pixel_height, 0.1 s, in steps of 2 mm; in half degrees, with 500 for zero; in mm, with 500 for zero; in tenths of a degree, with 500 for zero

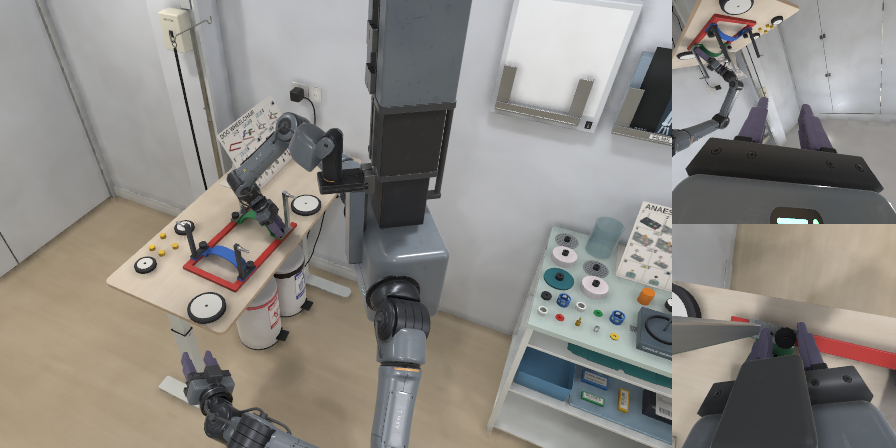R -225 1292 1444, 50 87 -6, -11 -1 -99, 37. L -334 1008 672, -50 16 85, -80 -45 -39, 44. Base. Camera 2228, 0 66 75, 100 1 0

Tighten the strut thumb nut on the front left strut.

R279229468500500500505 L196358610500500500500 B500500500
